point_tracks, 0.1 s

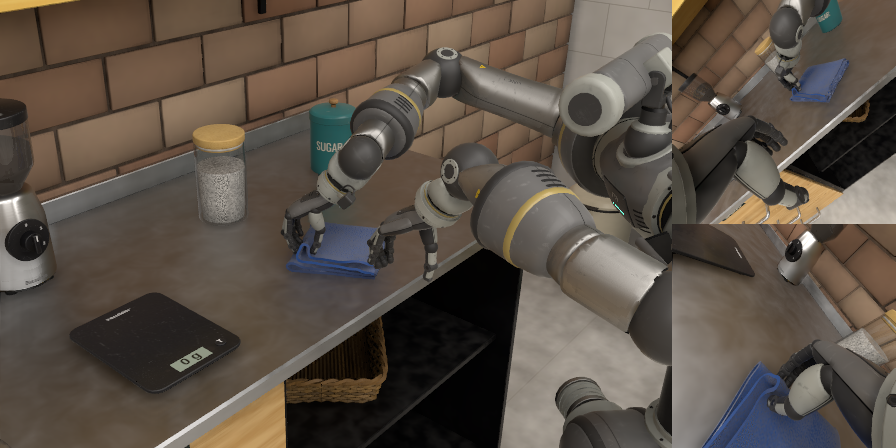R -58 42 1407, -1 90 44, -98 -10 18, 17, tips 13 22 104, 18 52 105, 3 52 105, -10 52 102, -23 54 92. L 102 60 1127, 0 90 44, 76 29 -58, 57, tips 13 -4 104, 18 -74 105, 4 -74 105, -10 -75 102, -23 -76 91. Camera 1093, 1 -89 -45
0: (301.8, 185.1, 1.354)
1: (312.9, 247.6, 1.404)
2: (292.6, 245.5, 1.411)
3: (0.013, 0.022, 0.104)
4: (0.018, 0.052, 0.105)
5: (0.003, 0.052, 0.105)
6: (-0.010, 0.052, 0.102)
7: (-0.023, 0.054, 0.092)
10: (410.1, 188.1, 1.074)
11: (428.5, 273.6, 1.104)
12: (384.8, 256.1, 1.149)
13: (0.013, -0.004, 0.104)
14: (0.018, -0.074, 0.105)
15: (0.004, -0.074, 0.105)
16: (-0.010, -0.075, 0.102)
17: (-0.023, -0.076, 0.091)

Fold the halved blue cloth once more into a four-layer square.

0: (302.3, 185.2, 1.354)
1: (311.1, 247.5, 1.404)
2: (295.2, 245.8, 1.410)
3: (0.013, 0.026, 0.104)
4: (0.018, 0.047, 0.105)
5: (0.003, 0.047, 0.105)
6: (-0.010, 0.047, 0.102)
7: (-0.023, 0.049, 0.092)
10: (410.0, 188.1, 1.073)
11: (428.4, 273.7, 1.104)
12: (384.8, 256.2, 1.149)
17: (-0.023, -0.076, 0.092)
